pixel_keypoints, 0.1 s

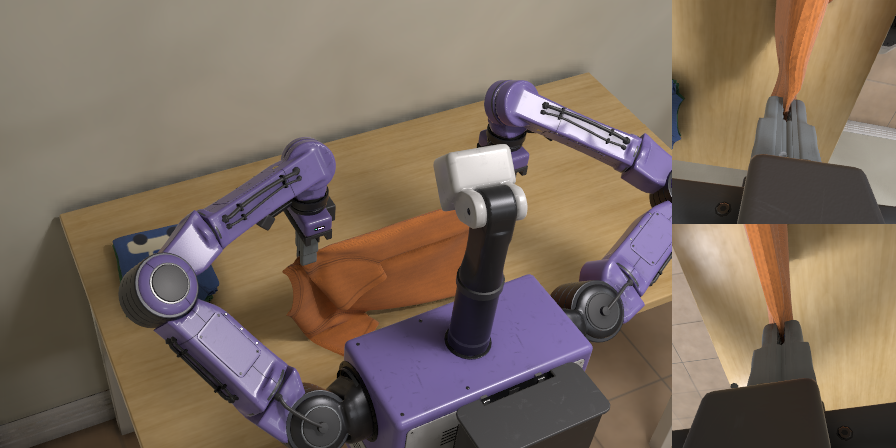R 299 -59 1794, -2 72 70, -44 -63 64, 3. L -51 54 1666, -3 72 70, 44 64 -64, 4. Base. Camera 1466, 3 -71 -70

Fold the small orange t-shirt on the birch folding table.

R656384522650460522645452520 L464473524466552523461543521
